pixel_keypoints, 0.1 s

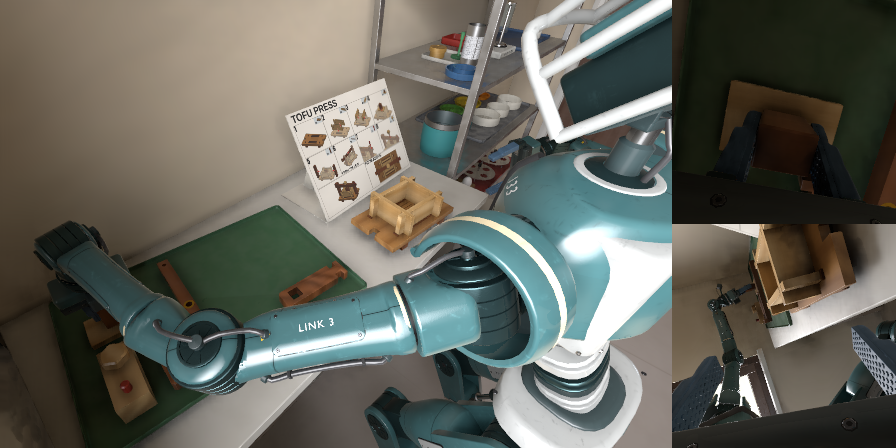R 416 -131 932, -90 43 -7, 25 64 72, 110. L -436 161 680, -19 62 77, 77 -40 51, 39. Base. Camera 1448, 3 -76 -64

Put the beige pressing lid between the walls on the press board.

R693397500657396500653451500 L251573492279615479268624508 B500500500
